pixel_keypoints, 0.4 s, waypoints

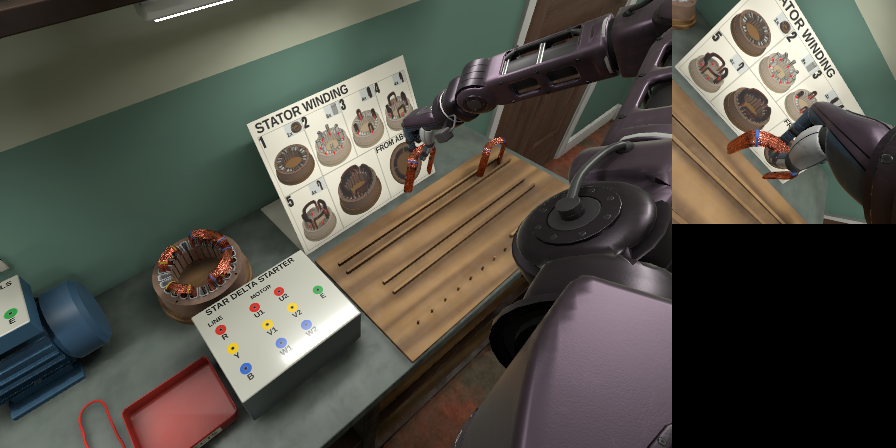R 161 -144 773, 11 60 79, -73 -49 48, 4, tips 12 25 105, 14 45 106, 6 37 58, -8 34 52, -18 34 47. Base. Camera 674, -4 -67 -74

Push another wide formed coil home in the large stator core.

R523344440531423450523418445t501509498i501497498m500500500r500500500l500500500
